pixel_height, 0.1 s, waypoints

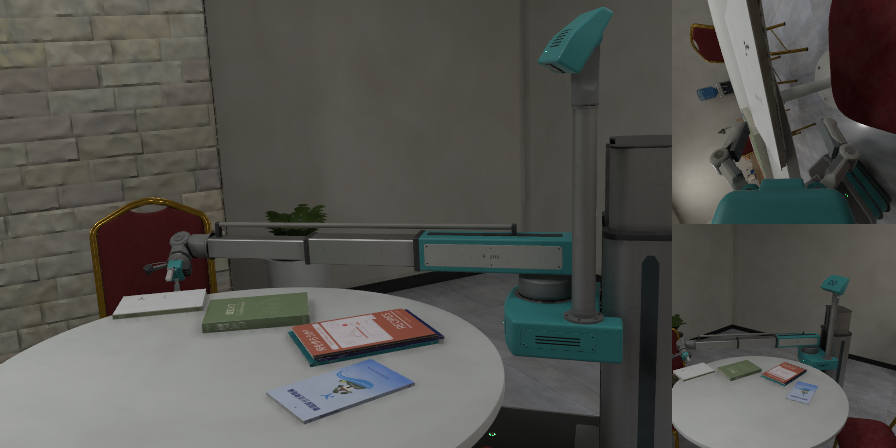R -513 564 1922, -3 47 -88, 2 88 47, 70. Camera 573, -1 20 98, 100 6 0

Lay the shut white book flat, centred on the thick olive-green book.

R171290007501500500500
